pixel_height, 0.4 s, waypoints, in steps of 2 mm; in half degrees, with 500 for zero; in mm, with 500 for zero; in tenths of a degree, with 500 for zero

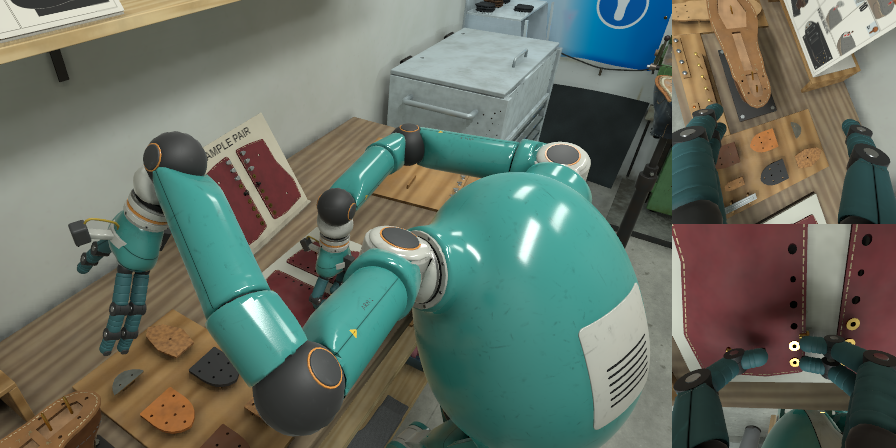R -9 759 773, -4 100 -6, 56 7 82, 30, tips 0 -25 129, 12 23 130, -12 23 130. L -319 482 489, -54 82 -18, -55 -19 81, 126, tips 0 75 145, 12 -74 147, -12 -74 147. Base. Camera 1611, 0 58 81, 100 0 0

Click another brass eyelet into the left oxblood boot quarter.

R331300427500500500500t500500500i500500500m500500500 L099301565 B500500500
